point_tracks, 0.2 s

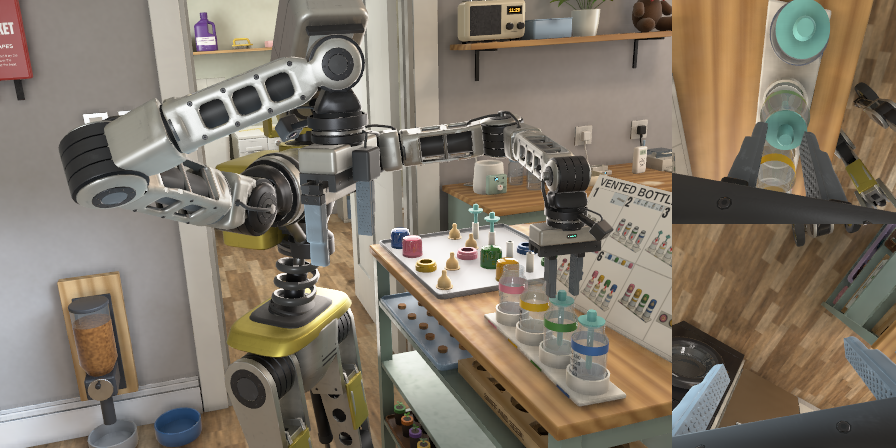R 11 19 749, 6 96 28, 48 -28 84, 110. L 405 116 1097, 6 96 28, -99 10 -11, 32. Base. Camera 598, -6 -96 -28
0: (338.0, 140.5, 0.715)
1: (317.0, 255.5, 0.694)
2: (366.6, 223.6, 0.803)
10: (564.3, 223.6, 1.063)
11: (547.5, 289.5, 1.094)
12: (575.3, 286.3, 1.099)
base: (0.000, 0.000, 0.000)

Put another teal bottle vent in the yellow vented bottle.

0: (337.9, 140.4, 0.715)
1: (316.9, 255.4, 0.694)
2: (366.5, 223.6, 0.803)
10: (562.5, 205.3, 1.072)
11: (545.9, 271.1, 1.103)
12: (573.5, 268.0, 1.109)
